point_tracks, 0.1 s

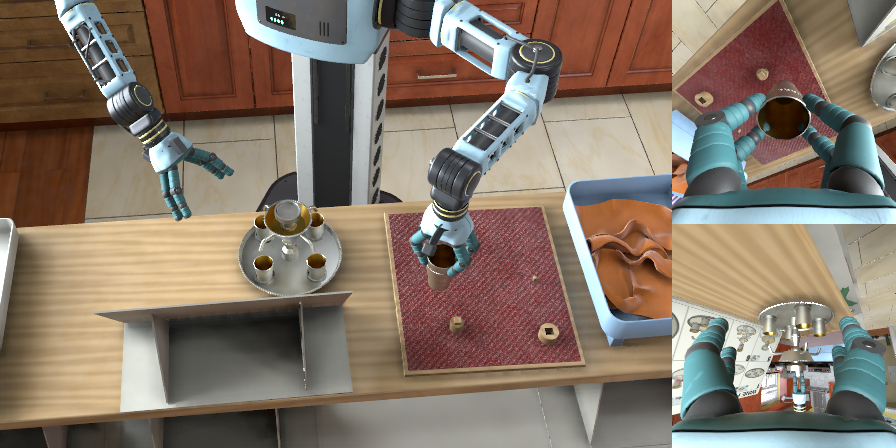R -265 -63 1863, 58 75 30, 56 -64 52, 112, tips 19 -66 131, 19 66 131, -19 66 131, -19 -66 131. L 190 60 1666, 0 63 77, -88 -37 31, 36, tips 19 26 130, 19 -26 131, -19 -25 131, -19 25 131. Base. Camera 1525, 0 -63 -78
0: (163.1, 144.2, 1.827)
1: (180.3, 212.2, 1.829)
2: (222.2, 170.8, 1.898)
3: (0.019, -0.066, 0.131)
4: (0.019, 0.066, 0.131)
5: (-0.019, 0.066, 0.131)
6: (-0.019, -0.066, 0.131)
10: (448.1, 213.3, 1.574)
11: (427.6, 250.5, 1.675)
12: (456.0, 262.6, 1.658)
13: (0.019, 0.026, 0.130)
14: (0.019, -0.026, 0.131)
15: (-0.019, -0.025, 0.131)
16: (-0.019, 0.025, 0.131)
base: (0.000, 0.000, 0.000)

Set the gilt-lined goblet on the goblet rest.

0: (163.0, 144.1, 1.827)
1: (180.3, 212.1, 1.829)
2: (222.2, 170.7, 1.897)
10: (421.5, 195.5, 1.573)
11: (406.0, 235.0, 1.673)
12: (426.8, 243.9, 1.661)
13: (0.018, 0.016, 0.128)
14: (0.019, -0.009, 0.126)
15: (-0.019, -0.010, 0.127)
16: (-0.019, 0.009, 0.126)
